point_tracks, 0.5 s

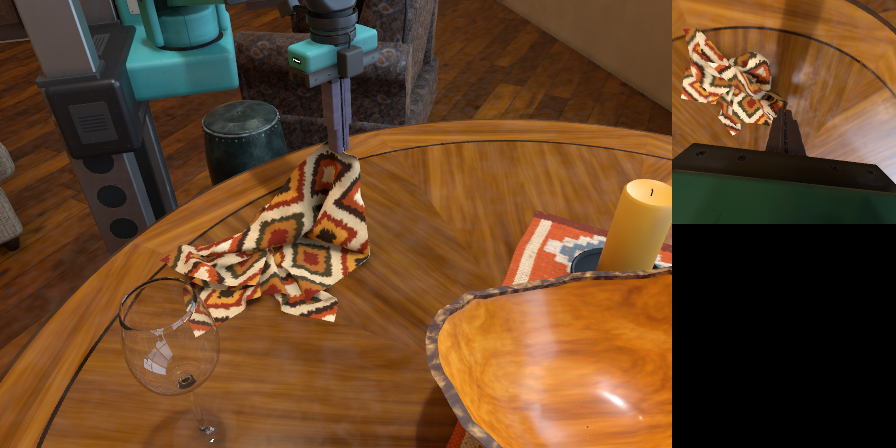R 4 -128 840, 5 79 62, 76 -43 49, 2. Camera 580, -5 -79 -62
0: (333.9, 68.1, 0.766)
1: (332.6, 144.2, 0.835)
2: (343.0, 139.3, 0.846)

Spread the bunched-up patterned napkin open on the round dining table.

0: (330.5, 53.6, 0.812)
1: (331.0, 127.6, 0.878)
2: (337.7, 121.5, 0.894)
